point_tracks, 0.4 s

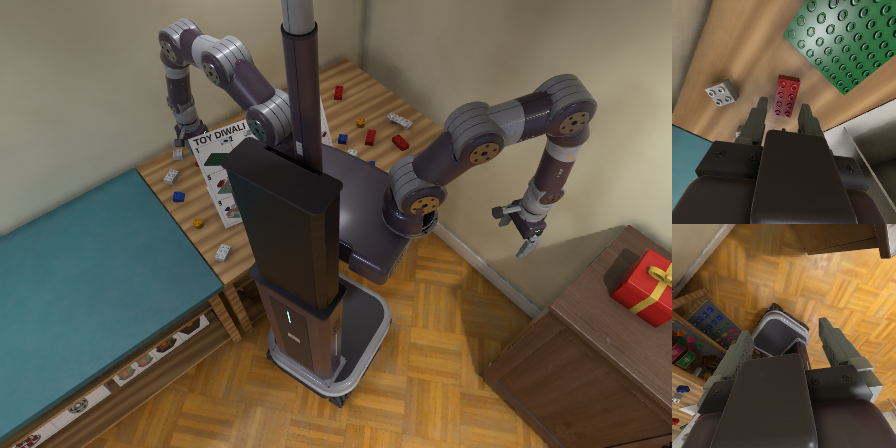R 494 38 1191, 0 55 84, 26 81 -53, 94. L -471 -249 1479, 0 55 83, 94 28 -18, 45. Base. Camera 1148, 0 -55 -83
0: (528.8, 212.0, 1.091)
1: (502.8, 220.1, 1.221)
2: (522.4, 253.8, 1.161)
10: (189.2, 125.3, 1.379)
11: (207.4, 153.5, 1.473)
12: (190.7, 148.7, 1.485)
base: (0.000, 0.000, 0.000)

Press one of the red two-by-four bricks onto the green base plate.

0: (528.7, 211.9, 1.091)
1: (502.7, 220.1, 1.222)
2: (522.4, 253.8, 1.161)
10: (191.9, 129.1, 1.397)
11: (209.6, 156.7, 1.490)
12: (193.1, 152.0, 1.503)
